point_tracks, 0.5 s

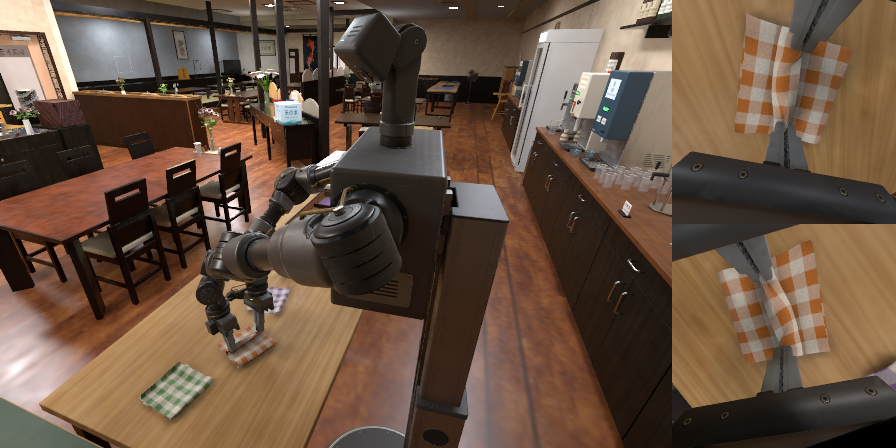R -252 342 1110, 2 98 20, -70 -13 70, 2. L -324 379 1040, 18 92 35, 70 13 -70, 3. Base. Camera 841, 0 -89 -45
0: (256.7, 292.2, 1.087)
1: (260.7, 327.3, 1.103)
2: (257.2, 325.0, 1.118)
10: (219.0, 313.1, 0.998)
11: (232.5, 346.4, 1.032)
12: (229.0, 343.6, 1.048)
base: (0.000, 0.000, 0.000)

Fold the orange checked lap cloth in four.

0: (257.3, 292.4, 1.083)
1: (261.9, 328.1, 1.097)
2: (255.8, 323.9, 1.123)
10: (219.7, 313.5, 0.994)
11: (233.0, 347.0, 1.028)
12: (228.4, 343.2, 1.048)
